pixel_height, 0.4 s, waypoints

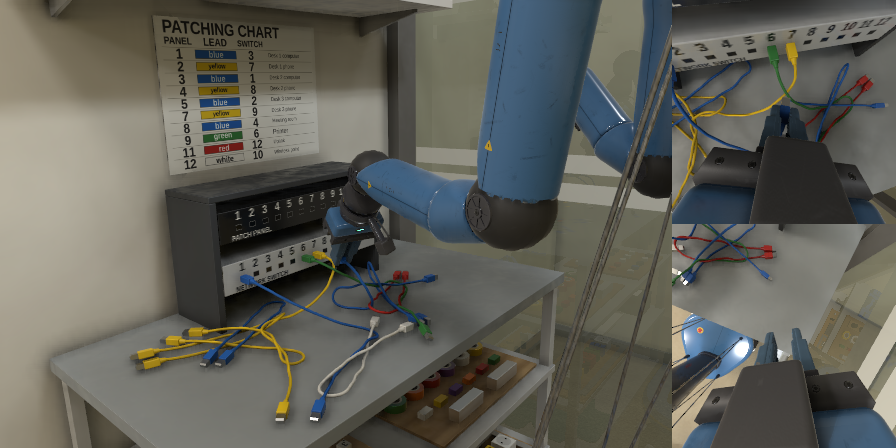R 373 172 1164, -33 92 21, 14 -17 98, 24. L -1 311 1007, -24 79 56, 91 -1 41, 14. Base. Camera 437, -1 24 97, 100 4 0

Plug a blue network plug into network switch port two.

R511165265 L289262127503463503486 B500500500
